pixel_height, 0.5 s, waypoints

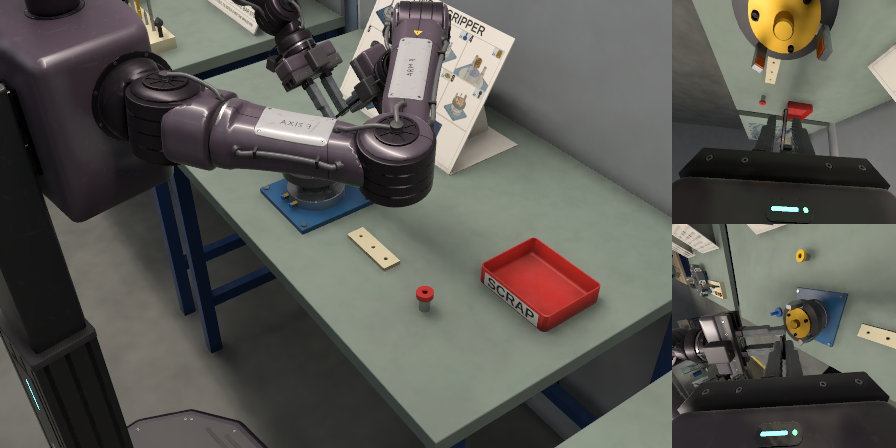R 3 707 1216, -48 70 53, 47 71 -52, 4. L -34 741 1245, 47 71 -52, 74 0 67, 22. Base. Camera 963, -3 63 78, 100 4 0

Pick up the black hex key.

R353101256499498498496 L300084253511514468554 B500500500
